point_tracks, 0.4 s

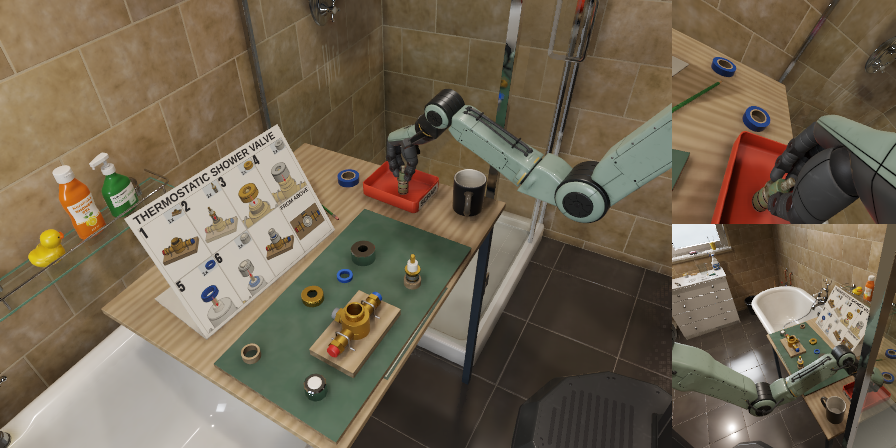R 178 -138 1367, 8 76 65, -51 -53 68, 12, tips 19 38 149, 31 69 150, 8 70 151, -14 52 67. Camera 1691, -9 -75 -65
0: (402.6, 131.6, 1.289)
1: (406.0, 173.9, 1.356)
2: (398.6, 168.3, 1.377)
3: (0.019, 0.038, 0.149)
4: (0.031, 0.069, 0.150)
5: (0.008, 0.070, 0.151)
6: (-0.014, 0.052, 0.067)

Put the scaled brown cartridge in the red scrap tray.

0: (402.6, 131.7, 1.289)
1: (406.4, 174.4, 1.355)
2: (398.2, 168.1, 1.379)
3: (0.019, 0.036, 0.148)
4: (0.032, 0.072, 0.150)
5: (0.008, 0.074, 0.151)
